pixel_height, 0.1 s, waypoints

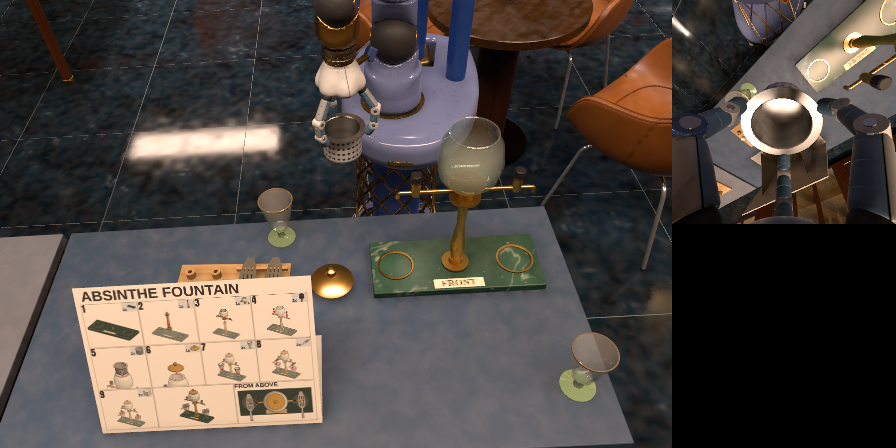R -25 699 898, -1 100 0, 34 0 -94, 87, tips 0 -54 146, 43 24 146, -45 26 147. Base. Camera 1065, -4 74 68, 100 5 0

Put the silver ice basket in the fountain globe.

R353108410500500500485t500510499i488493498m512493498 B500500500
